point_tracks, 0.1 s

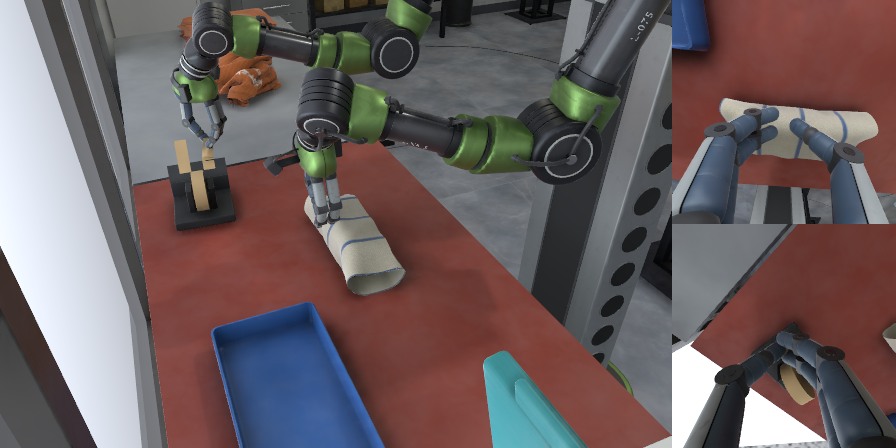R -265 -179 1159, 11 80 59, 95 9 -30, 0, tips 0 -6 146, 12 1 147, -12 3 148. L -24 -18 939, 7 81 58, -35 -52 78, 12, tips 0 15 146, 12 -14 147, -12 -14 147. Base. Camera 635, -4 -82 -57
0: (192.9, 82.7, 1.088)
1: (203.9, 136.9, 1.162)
2: (212.3, 137.3, 1.156)
3: (0.000, -0.006, 0.146)
4: (0.012, 0.001, 0.147)
5: (-0.012, 0.003, 0.148)
10: (314.6, 148.9, 0.870)
11: (317.9, 207.4, 0.951)
12: (324.1, 216.9, 0.927)
13: (0.000, 0.015, 0.146)
14: (0.012, -0.014, 0.147)
15: (-0.012, -0.014, 0.147)
base: (0.000, 0.000, 0.000)

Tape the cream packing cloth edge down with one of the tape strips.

0: (202.3, 89.7, 1.062)
1: (205.9, 138.4, 1.151)
2: (215.1, 140.0, 1.148)
3: (0.000, 0.001, 0.143)
4: (0.012, -0.005, 0.144)
5: (-0.012, -0.003, 0.144)
10: (314.6, 148.9, 0.870)
11: (317.7, 207.3, 0.952)
12: (324.0, 217.0, 0.926)
13: (0.000, 0.016, 0.146)
14: (0.012, -0.014, 0.146)
15: (-0.012, -0.014, 0.146)
